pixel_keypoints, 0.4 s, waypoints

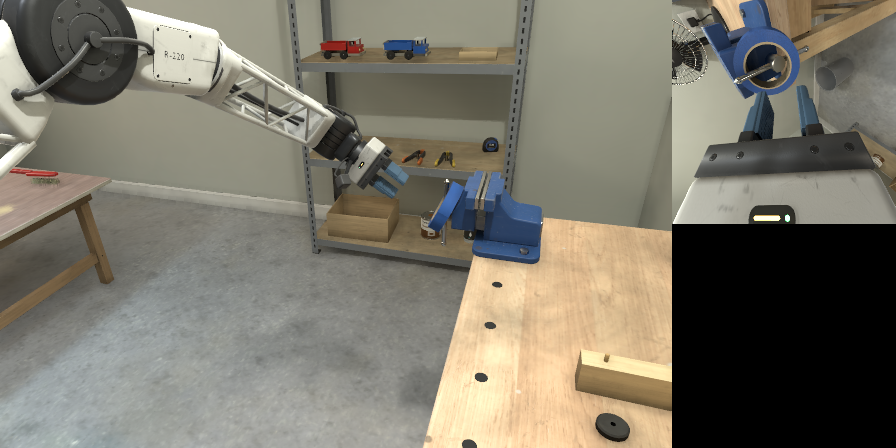R 133 -87 1074, 79 61 -1, -49 65 58, 31. Camera 1425, -6 -88 -47

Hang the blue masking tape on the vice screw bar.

done
